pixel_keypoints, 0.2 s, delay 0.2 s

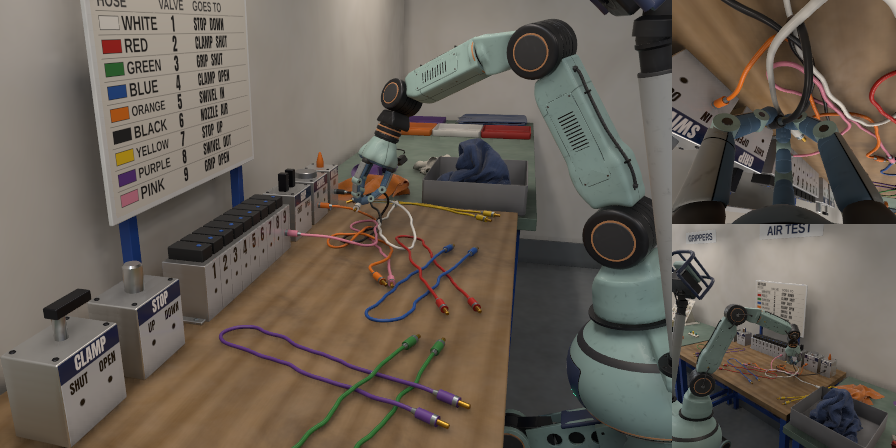R 62 -60 1444, -36 91 19, 26 29 -92, 5, tips 0 -18 146, 2 5 145, -9 4 146. Base. Camera 461, -1 -95 -30

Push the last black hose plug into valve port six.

R528402442509478433513481438t500518491i483487486m521489486 B500500500
